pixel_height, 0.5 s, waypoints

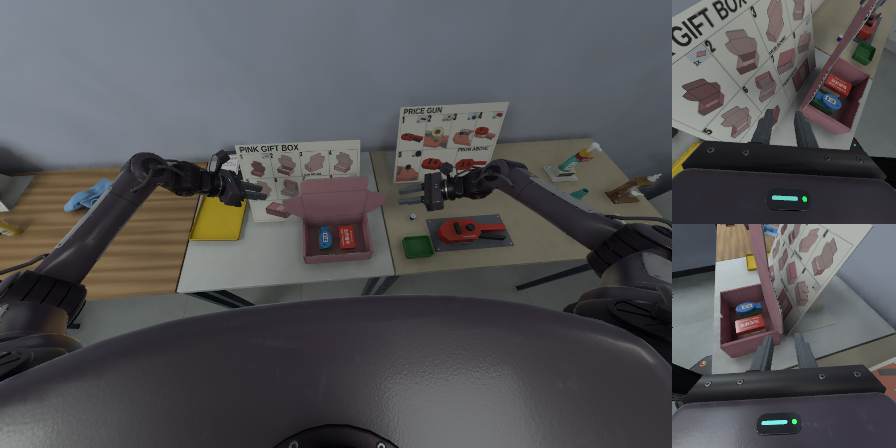R 218 606 428, -84 52 17, 18 -4 98, 30. L -240 579 424, 63 70 33, 53 -7 -85, 30. Base. Camera 797, 0 88 47, 100 0 0

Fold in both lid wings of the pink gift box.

R399188216496478492500 L265198206507539493500 B499500500
